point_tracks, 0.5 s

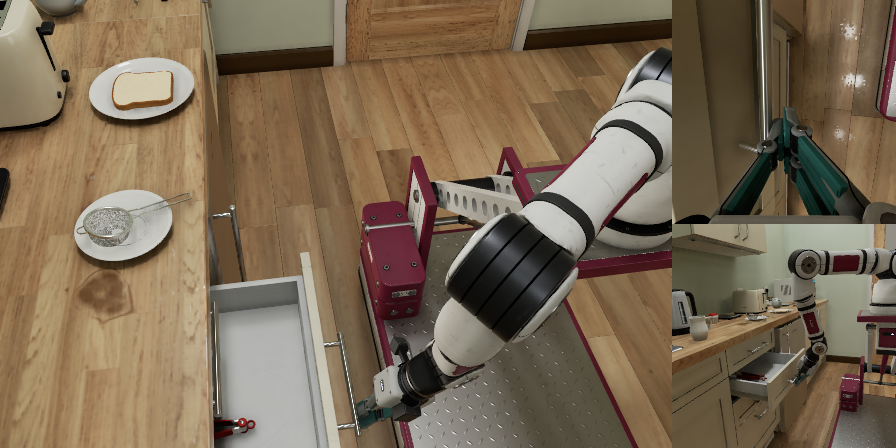R 47 325 1092, -51 52 68, 86 23 46, 0. Camera 1055, 1 -67 -74
0: (403.0, 387.7, 1.010)
1: (357.3, 411.5, 1.087)
2: (367.0, 412.6, 1.097)

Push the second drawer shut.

0: (326.8, 398.0, 0.997)
1: (285.5, 421.5, 1.073)
2: (295.9, 422.6, 1.082)
